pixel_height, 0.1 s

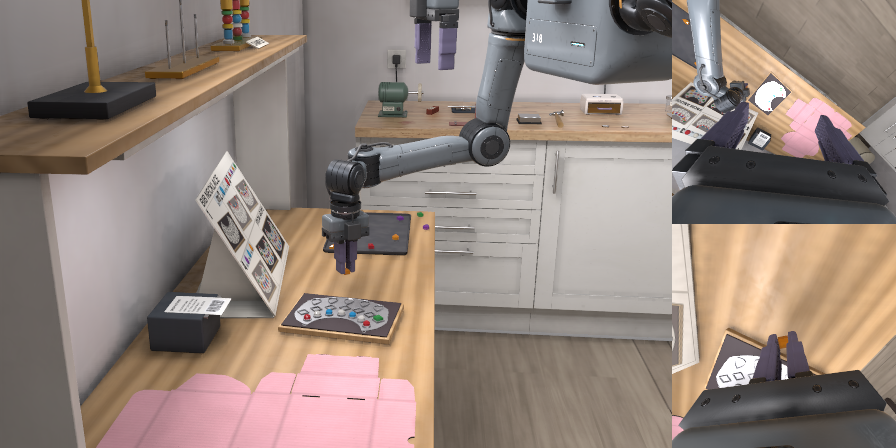R 15 642 1580, 0 100 0, 90 0 43, 14. L 182 169 1434, 0 100 0, 30 0 -95, 94. Base. Camera 709, 0 32 95, 100 1 0

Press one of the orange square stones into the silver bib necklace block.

R354276067500496499486 B500500500
